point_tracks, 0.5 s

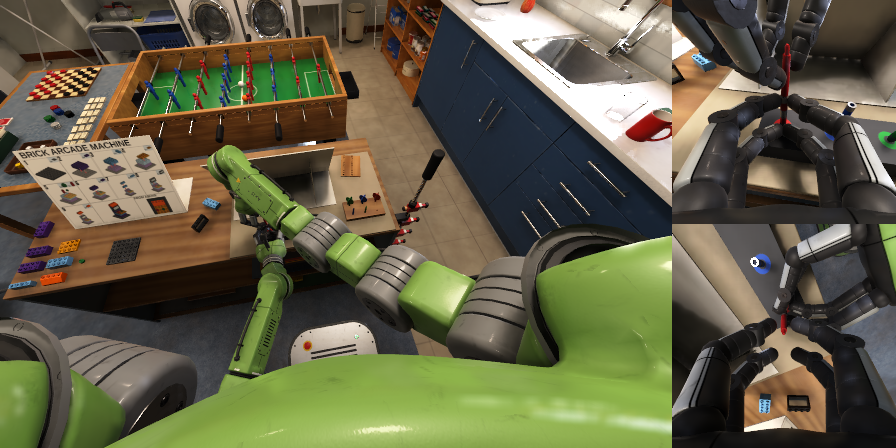R -262 -19 766, -1 49 87, -27 84 -48, 13, tips 18 -14 146, 18 15 147, -18 15 146, -18 -15 146. L -241 23 807, -30 -61 74, 95 -27 16, 4, tips 18 10 146, 18 -10 146, -18 -7 146, -18 5 146. Base. Camera 1544, 0 -49 -87
0: (246.6, 196.5, 0.662)
1: (260.6, 213.5, 0.774)
2: (256.3, 221.5, 0.758)
3: (0.018, -0.014, 0.146)
4: (0.018, 0.015, 0.147)
5: (-0.018, 0.015, 0.146)
6: (-0.018, -0.015, 0.146)
10: (270.8, 252.9, 0.719)
11: (271.3, 228.5, 0.809)
12: (264.7, 230.3, 0.805)
13: (0.018, 0.010, 0.146)
14: (0.018, -0.010, 0.146)
15: (-0.018, -0.007, 0.146)
16: (-0.018, 0.005, 0.146)
base: (0.000, 0.000, 0.000)

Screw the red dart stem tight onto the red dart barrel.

0: (247.4, 201.6, 0.652)
1: (256.1, 219.5, 0.762)
2: (262.9, 224.7, 0.752)
3: (0.018, -0.015, 0.146)
6: (-0.018, -0.014, 0.146)
10: (270.9, 252.9, 0.719)
11: (270.8, 228.6, 0.809)
12: (265.3, 230.2, 0.805)
13: (0.018, 0.006, 0.145)
14: (0.018, -0.003, 0.144)
15: (-0.018, -0.001, 0.143)
16: (-0.018, -0.001, 0.143)
